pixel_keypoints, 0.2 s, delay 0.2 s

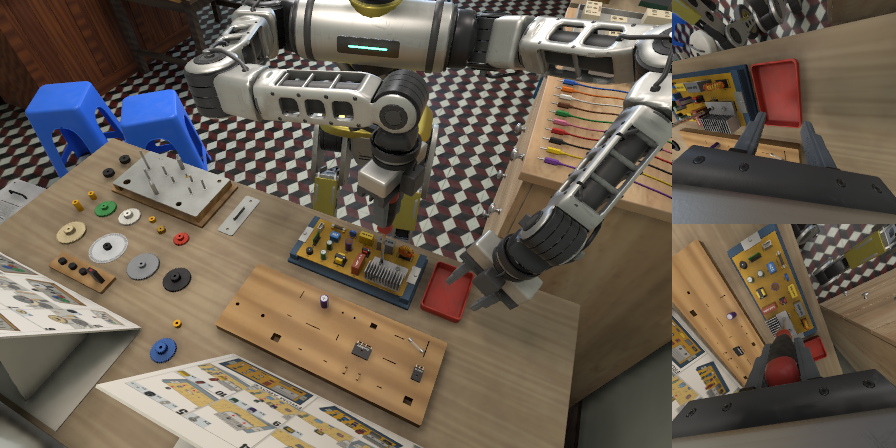R 85 -19 661, 2 63 77, 63 -61 48, 29. L 227 117 702, -29 49 83, 65 73 -21, 50. Base. Camera 673, -2 -64 -77

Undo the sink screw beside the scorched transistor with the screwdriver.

R556396497545482514556478482 B500500500
